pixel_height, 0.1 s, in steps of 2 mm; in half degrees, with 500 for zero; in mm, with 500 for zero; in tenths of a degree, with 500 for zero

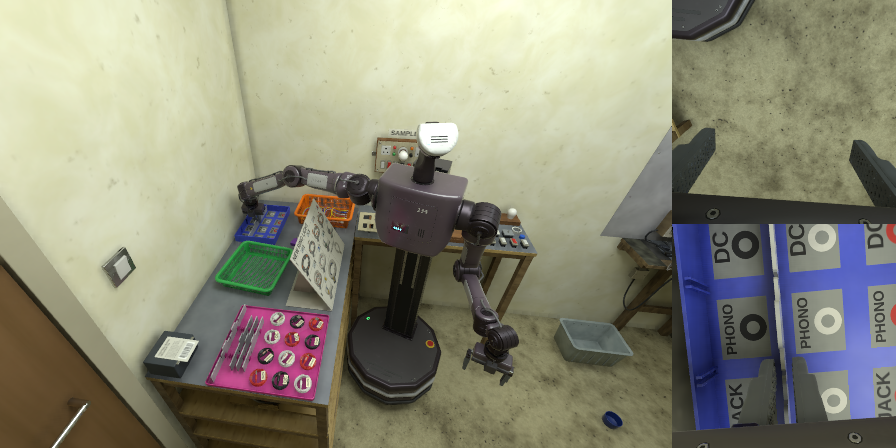R -425 980 1371, 4 97 26, 99 0 -14, 13. L 510 1037 549, 0 100 0, 89 0 -46, 110. Base. Camera 1818, 0 59 81, 100 0 0

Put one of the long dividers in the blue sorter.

R257219419500500500500 L482372390500500500500 B500500500
